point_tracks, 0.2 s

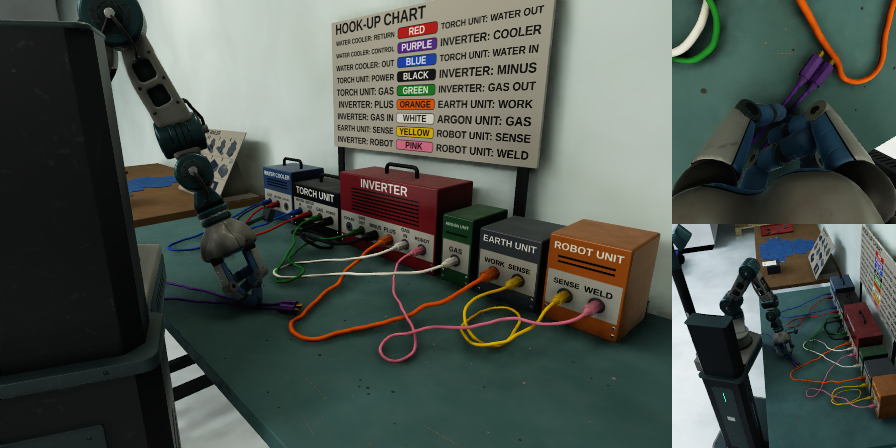R -163 142 846, 40 91 10, -39 27 -88, 0, tips 0 -10 158, -12 0 129, 0 8 157, 24 0 97. Base. Camera 391, -2 -96 -28
0: (225.6, 240.1, 0.834)
1: (254.5, 293.8, 0.855)
2: (248.7, 298.1, 0.837)
3: (0.000, -0.010, 0.158)
4: (-0.012, 0.000, 0.129)
5: (0.000, 0.008, 0.157)
6: (0.024, 0.000, 0.097)
base: (0.000, 0.000, 0.000)

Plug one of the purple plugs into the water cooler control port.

0: (221.8, 240.5, 0.838)
1: (250.5, 293.9, 0.860)
2: (244.4, 298.3, 0.841)
4: (-0.013, 0.000, 0.128)
5: (0.000, 0.010, 0.158)
6: (0.024, 0.000, 0.099)
